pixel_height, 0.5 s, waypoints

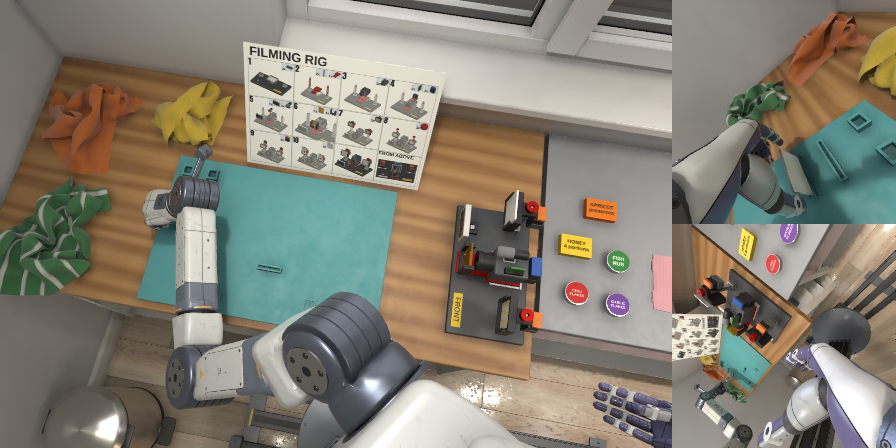R 456 861 -13, -94 -4 33, 4 97 24, 96, tips 15 -12 123, 21 106 124, 4 106 125, -13 107 122, -28 104 102. L -360 1065 375, 0 100 0, 98 0 -19, 54, tips 15 0 125, 15 -94 126, 7 -44 74, -10 -40 66, -21 -39 59. Base. Camera 1139, 0 95 31, 100 0 0

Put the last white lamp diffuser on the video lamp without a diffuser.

L175213074500500500489t500494500i500509500m500500500r500500500l500500500
